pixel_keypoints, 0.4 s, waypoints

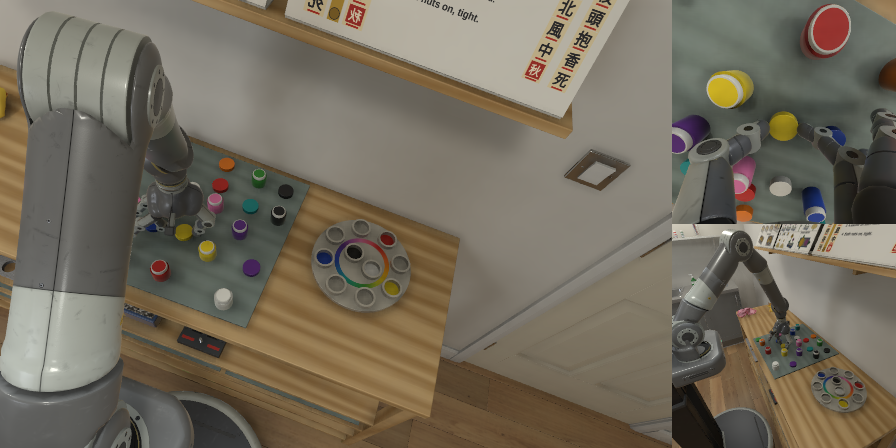R -366 11 990, -19 53 82, -98 -7 -18, 36, tips 0 -31 176, 30 115 165, 0 28 178, -30 115 165. Base. Camera 926, 19 -53 -82

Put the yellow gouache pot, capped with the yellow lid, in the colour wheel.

R340455485355500485337499488t500507498i500488508m500491498r500488508 B500500500
